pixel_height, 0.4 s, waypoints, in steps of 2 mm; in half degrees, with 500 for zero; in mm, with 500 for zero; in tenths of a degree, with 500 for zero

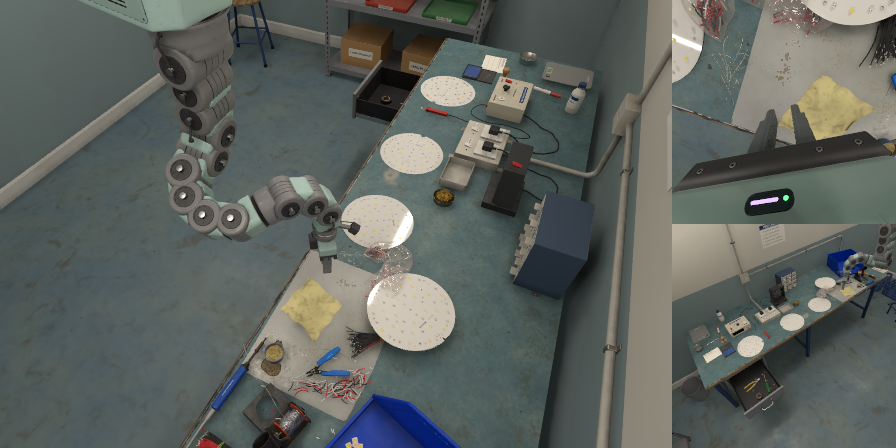R -33 1081 770, 0 100 0, 16 0 -99, 24. Base. Camera 1939, 0 76 65, 100 0 0

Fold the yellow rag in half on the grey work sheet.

R324274414499549501500 B500500500
